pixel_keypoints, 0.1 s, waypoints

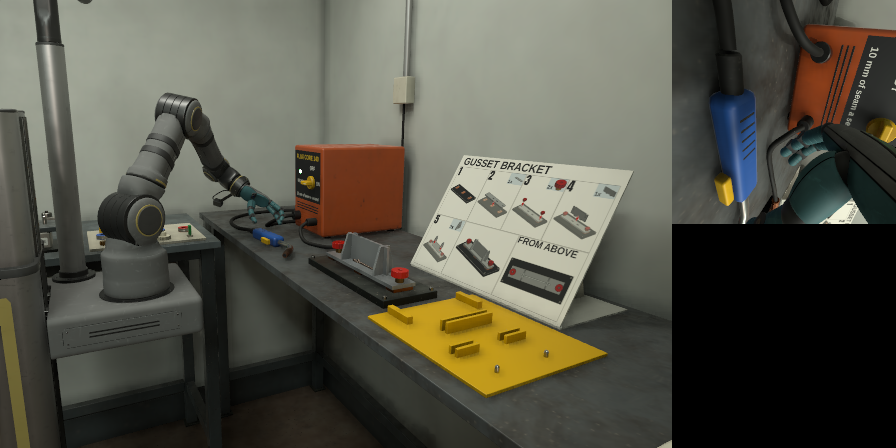R -194 -10 1369, 37 76 -53, 82 0 57, 68, tips 12 -1 104, 18 80 105, 3 79 105. Base. Camera 336, 1 -98 -21

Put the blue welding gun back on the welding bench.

R410411491406453488437455492i500500500m500500500 B500501500
